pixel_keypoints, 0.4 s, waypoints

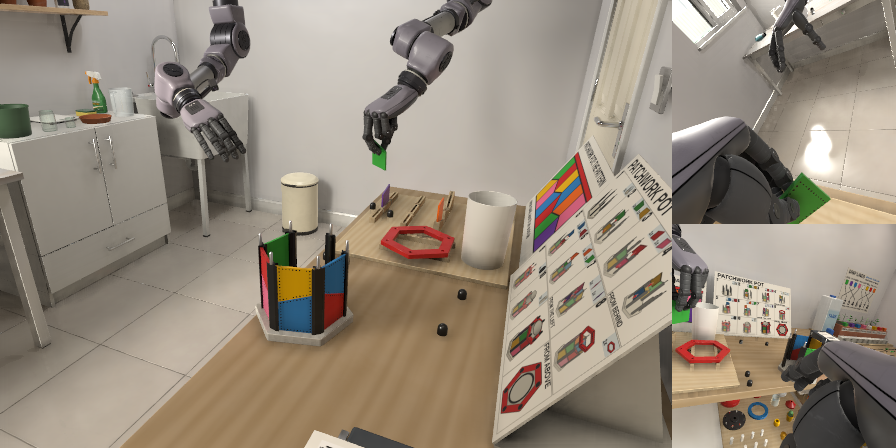R -239 -165 1001, 44 83 34, 44 13 -89, 96, tips 15 -12 123, 26 105 124, 5 106 125, -16 106 122, -40 102 103. L 96 -169 974, -2 92 38, 92 -13 36, 0, tips 15 -40 124, 21 -54 125, 5 -54 125, -12 -43 56, -28 -40 51. Base. Camera 426, 2 -92 -39

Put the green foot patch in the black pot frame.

R366319498390391498401390498t500500500i500500500m500500500r500500500 L545302498t502484494i499509496m500507496r500500500l500500500 B597512501
